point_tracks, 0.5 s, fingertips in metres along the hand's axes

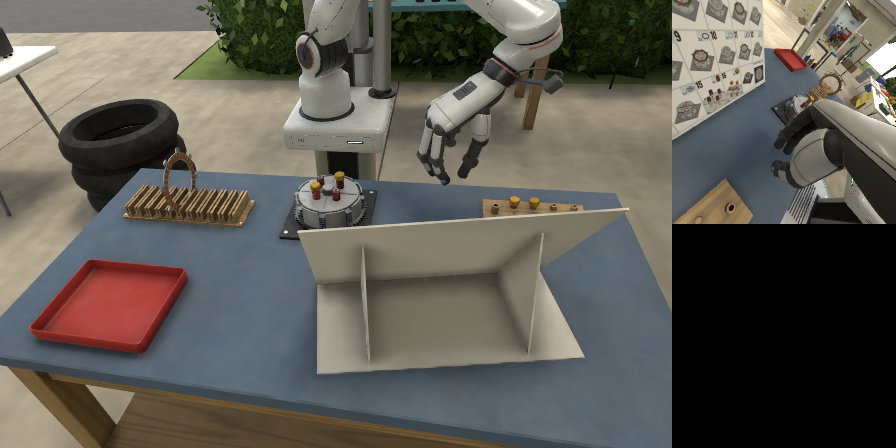R 241 -108 927, 8 78 63, -98 16 -8, 20, tips 21 46 176, 34 87 178, 9 88 177, -14 57 94, -30 56 84. Base. Camera 636, -7 -77 -64
0: (457.7, 116.9, 0.852)
1: (461.6, 169.2, 0.929)
2: (442.7, 172.2, 0.925)
3 thumb: (0.021, 0.046, 0.176)
4 index: (0.034, 0.087, 0.178)
5 middle: (0.009, 0.088, 0.177)
6 ring: (-0.014, 0.057, 0.094)
7 little: (-0.030, 0.056, 0.084)
base: (0.000, 0.000, 0.000)

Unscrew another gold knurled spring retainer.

0: (408.3, 113.0, 0.844)
1: (414.5, 170.1, 0.910)
2: (397.2, 164.5, 0.930)
3 thumb: (0.021, 0.045, 0.176)
5 middle: (0.009, 0.087, 0.177)
